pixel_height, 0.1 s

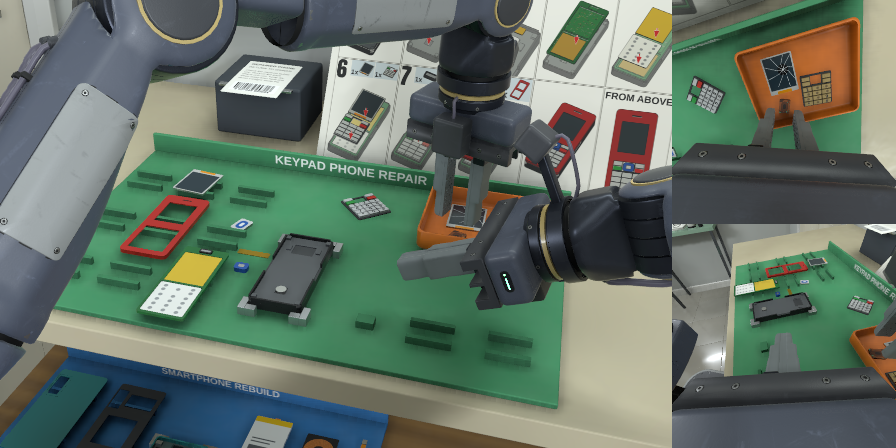R 79 408 596, -80 45 39, 43 0 90, 0. L 136 418 719, 0 100 0, 82 0 -58, 23. Camera 468, 1 52 85, 100 -2 0

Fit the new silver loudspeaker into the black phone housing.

R413264060500500500501 L455204052
